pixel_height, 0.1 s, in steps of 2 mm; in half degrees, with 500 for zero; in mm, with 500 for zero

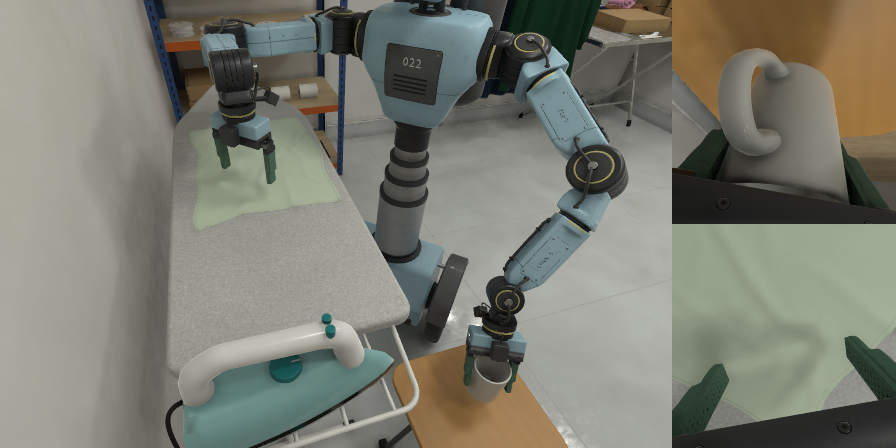R -183 449 694, 0 100 0, 88 0 -47, 110. L 350 823 416, -8 87 -49, 99 0 -17, 78. Camera 1379, 1 65 76, 100 -1 0

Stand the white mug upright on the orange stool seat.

R247168465 L483385269500500500490
